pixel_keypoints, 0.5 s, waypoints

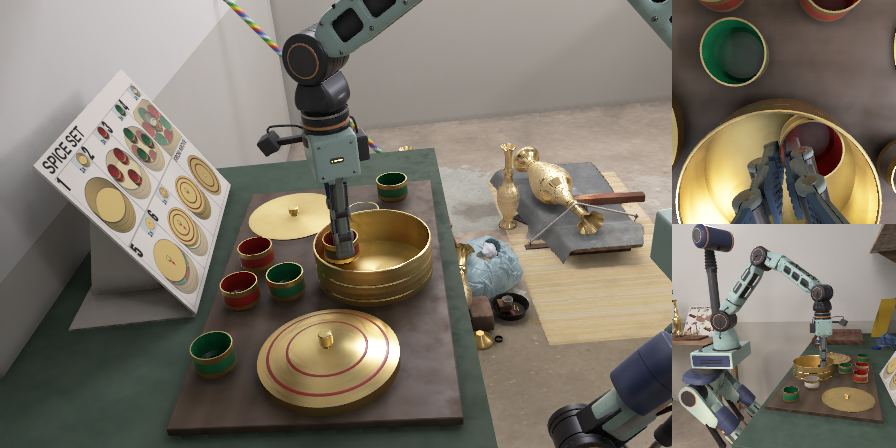R 10 26 955, 12 86 50, -21 -47 86, 4. Camera 567, -12 -86 -50

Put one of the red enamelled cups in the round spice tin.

R497426505508538507505529503
